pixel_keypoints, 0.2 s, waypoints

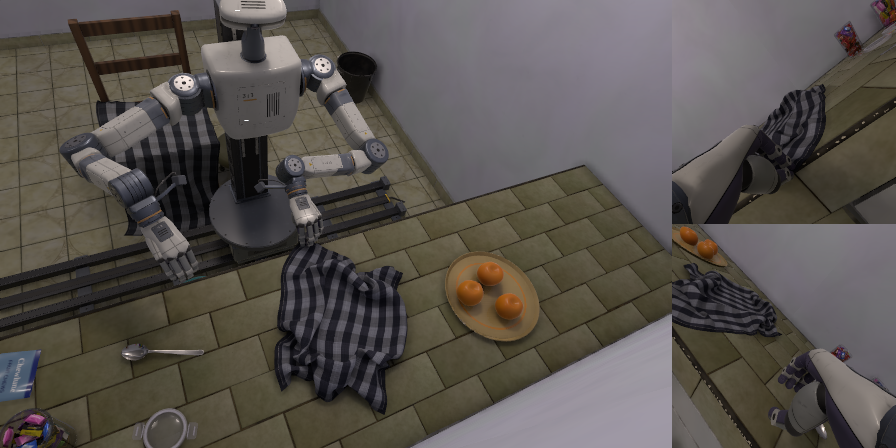R -371 100 1000, 1 68 73, 69 52 -50, 35, tips 15 22 125, 21 71 125, 4 72 125, -12 72 122, -27 75 109. L -95 55 1210, 7 87 48, -40 -42 82, 0, tips 14 -43 124, 22 -50 125, 4 -53 126, -12 -47 122, -27 -49 109. Camera 1044, 13 -56 -82

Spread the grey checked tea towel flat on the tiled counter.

R335510500346550498355567502t500501500i500499500m500500500r500501500l500500500 L463472499467524500469528500t506466481i497520491m501512494r500499500l500500500
